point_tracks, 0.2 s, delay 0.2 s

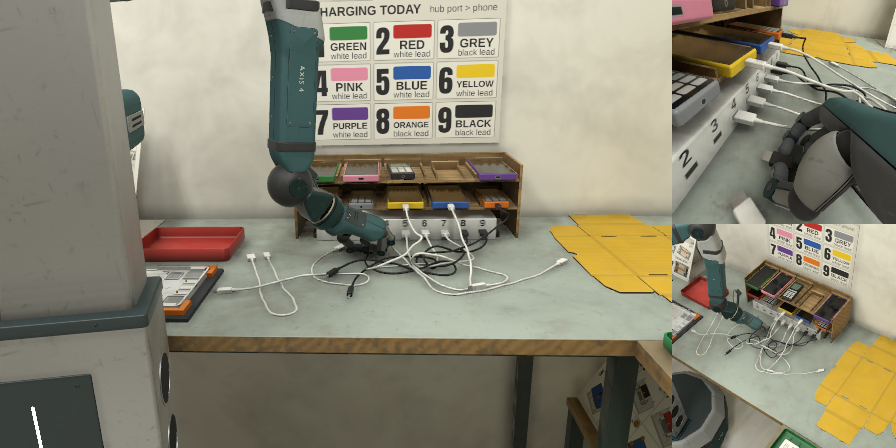R 63 57 1068, 12 64 76, 98 2 -18, 3, tips 18 34 106, 21 60 108, 6 43 67. Base. Camera 1178, -3 -96 -29
0: (362.6, 211.9, 0.976)
1: (361.9, 252.4, 1.070)
2: (373.8, 252.8, 1.066)
3: (0.018, 0.034, 0.106)
4: (0.021, 0.060, 0.108)
5: (0.006, 0.043, 0.067)
base: (0.000, 0.000, 0.000)

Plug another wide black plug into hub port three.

0: (363.3, 198.4, 0.984)
1: (362.0, 240.7, 1.076)
2: (372.3, 240.9, 1.073)
3: (0.020, 0.046, 0.099)
4: (0.021, 0.046, 0.100)
5: (0.006, 0.044, 0.063)
